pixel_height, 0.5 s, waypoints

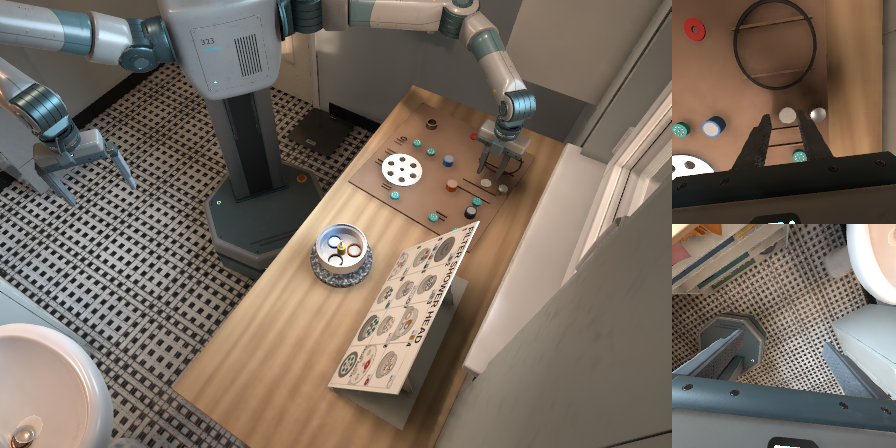R -566 837 643, 0 100 0, -94 0 -35, 128. L 445 1036 856, 0 100 0, 80 0 -60, 42. Base. Camera 1088, -1 84 55, 100 1 0

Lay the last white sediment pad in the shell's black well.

R101190251500500500500 L488176038501499500500 B500500500
